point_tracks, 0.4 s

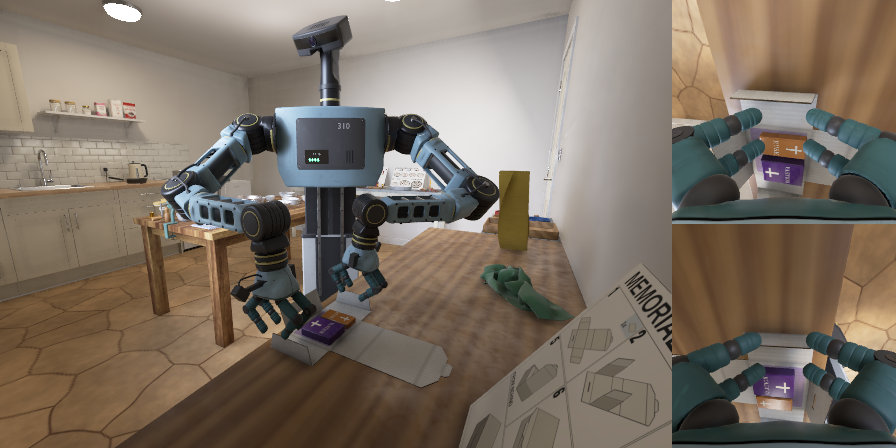R -104 210 579, 10 98 16, -84 -1 55, 39, tips 19 -28 112, 19 28 112, -19 27 111, -19 -28 112. L 47 177 749, -14 95 29, 82 27 -50, 38, tips 19 27 111, 19 -27 112, -19 -27 112, -19 28 112. Base. Camera 377, 0 -98 -21
0: (272.6, 272.6, 0.560)
1: (292.6, 335.4, 0.563)
2: (269.9, 329.2, 0.595)
3: (0.019, -0.028, 0.112)
4: (0.019, 0.028, 0.112)
5: (-0.019, 0.027, 0.111)
6: (-0.019, -0.028, 0.112)
10: (361.7, 249.9, 0.715)
11: (363.9, 299.1, 0.735)
12: (343.9, 289.9, 0.764)
13: (0.019, 0.027, 0.111)
14: (0.019, -0.027, 0.112)
15: (-0.019, -0.027, 0.112)
16: (-0.019, 0.028, 0.112)
base: (0.000, 0.000, 0.000)

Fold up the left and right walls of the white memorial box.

0: (269.5, 305.0, 0.527)
1: (284.8, 371.2, 0.537)
2: (261.3, 359.6, 0.568)
4: (0.019, 0.028, 0.111)
5: (-0.019, 0.028, 0.111)
10: (358.7, 254.7, 0.799)
11: (367.7, 299.4, 0.808)
12: (349.0, 294.2, 0.840)
14: (0.019, -0.027, 0.111)
15: (-0.019, -0.028, 0.112)
16: (-0.019, 0.027, 0.111)
